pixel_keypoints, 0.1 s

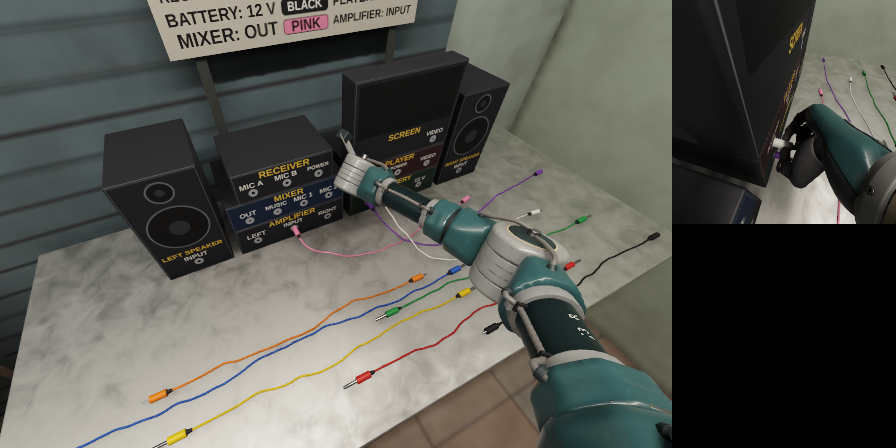R 92 -98 825, -20 22 96, 92 -29 26, 1, tips 14 35 105, 18 57 109, 7 45 63, -10 43 56, -22 42 51. Base. Camera 651, 0 -67 -74

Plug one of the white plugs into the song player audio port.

R545417505528443505532441503t505517490i504482488m500500500r500500500l500500500 B500500500
